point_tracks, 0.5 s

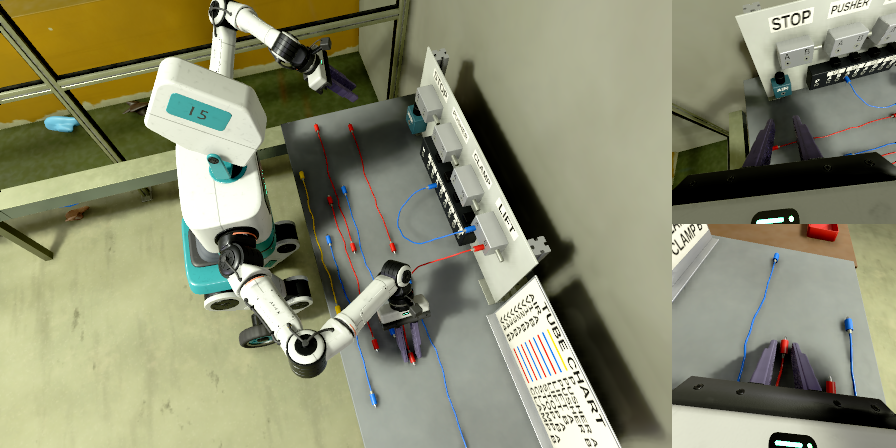R 206 356 1202, 21 90 38, -96 27 -9, 27. L 48 -396 1318, 69 24 68, 13 89 -44, 34. Base. Camera 2109, -3 -44 -90
0: (403.6, 317.5, 1.156)
1: (418.4, 350.7, 1.204)
2: (402.2, 355.8, 1.200)
10: (322.6, 71.8, 1.236)
11: (352.3, 97.8, 1.306)
12: (349.7, 84.2, 1.330)
base: (0.000, 0.000, 0.000)

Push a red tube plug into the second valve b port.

0: (403.6, 318.4, 1.158)
1: (413.8, 353.0, 1.204)
2: (406.8, 355.2, 1.203)
10: (322.8, 72.0, 1.236)
11: (352.4, 97.9, 1.306)
12: (349.8, 84.3, 1.330)
